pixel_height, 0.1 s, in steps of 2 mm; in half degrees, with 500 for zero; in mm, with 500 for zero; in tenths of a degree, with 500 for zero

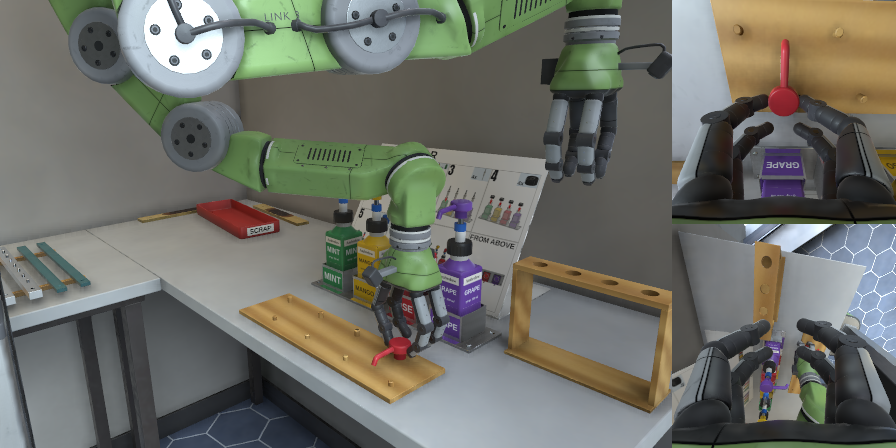R 300 120 663, 0 100 0, -64 0 -77, 29, tips 18 -22 147, 18 22 147, -18 23 147, -18 -22 147. L 100 388 740, -1 100 0, -65 -1 76, 30, tips 19 22 147, 18 -23 147, -18 -20 146, -18 20 146. Base. Camera 1220, -1 27 96, 100 3 0

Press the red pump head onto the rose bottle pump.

R578168550500500500501t500500500i500500500m500499500r500500500 L407338416500500500485t500488495i500515495m500513495r500487495 B500500500
